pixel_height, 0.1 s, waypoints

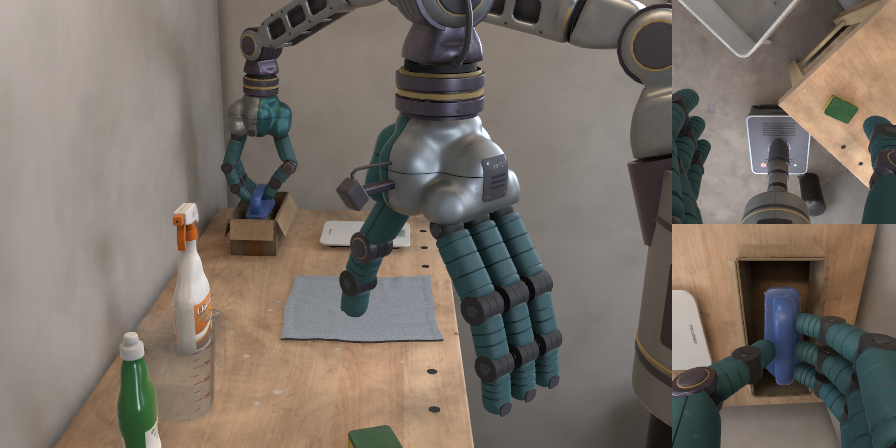R -189 562 1877, -5 100 4, -100 -5 7, 21, tips 0 -25 231, 37 24 234, 0 24 234, -37 24 234. L 98 383 754, 0 100 0, -65 0 76, 202, tips 0 120 232, 37 -117 234, 0 -117 234, -37 -117 234. Camera 699, 0 33 94, 100 0 0

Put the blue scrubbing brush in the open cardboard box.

R259198108500500500486t500514494i500492497m500492497r500492497 L430330316500500500500
